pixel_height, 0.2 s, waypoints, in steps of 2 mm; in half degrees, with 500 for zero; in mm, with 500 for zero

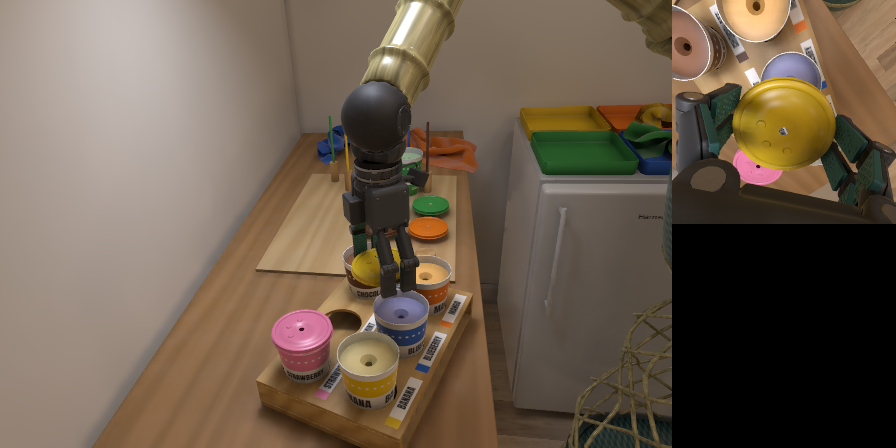R 36 428 611, 1 100 0, 33 0 -95, 93. Camera 1438, -4 49 87, 100 8 0

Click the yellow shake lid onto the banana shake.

R373286505499504501490
